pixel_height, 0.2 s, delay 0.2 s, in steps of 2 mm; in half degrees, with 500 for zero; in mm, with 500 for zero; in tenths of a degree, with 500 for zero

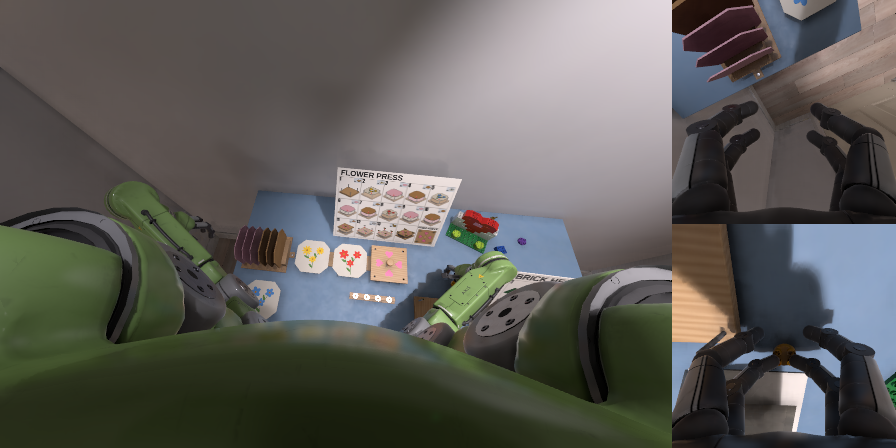R 435 855 146, 1 100 1, 4 -1 100, 42, tips 18 -29 147, 18 29 146, -18 14 143, -18 -14 143. L -443 675 247, 0 100 -1, -54 0 -84, 58, tips 19 37 146, 18 -37 147, -18 -37 147, -18 37 146. Base. Camera 1666, 0 91 42, 100 0 0

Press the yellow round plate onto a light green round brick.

R455280421500492501501t500500500i500500500m500487494r500513494 L196241496500500500499i500500500m500500500r500500500 B500500500
